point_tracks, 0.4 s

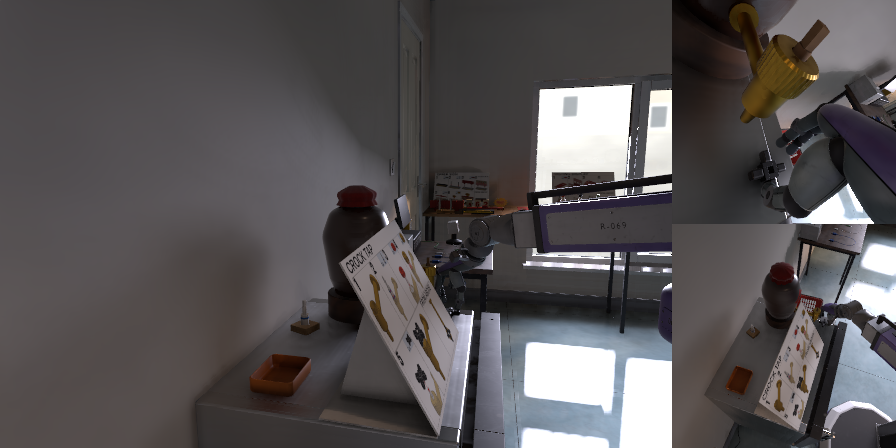R 291 200 1248, 3 99 17, -47 -13 87, 44, tips 15 18 122, 24 77 123, 6 77 123, -9 31 76, -18 32 68. Base. Camera 1324, -2 -99 -16
0: (448.8, 255.4, 1.229)
1: (456.9, 304.4, 1.220)
2: (440.0, 297.6, 1.276)
3: (0.015, 0.018, 0.122)
4: (0.024, 0.077, 0.123)
5: (0.006, 0.077, 0.123)
6: (-0.009, 0.031, 0.076)
7: (-0.018, 0.032, 0.068)
base: (0.000, 0.000, 0.000)

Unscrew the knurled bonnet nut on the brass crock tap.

0: (440.0, 217.3, 1.201)
1: (446.6, 267.6, 1.189)
2: (433.3, 261.7, 1.251)
3: (0.015, 0.017, 0.122)
4: (0.024, 0.078, 0.123)
5: (0.006, 0.078, 0.123)
6: (-0.009, 0.032, 0.078)
7: (-0.018, 0.032, 0.071)
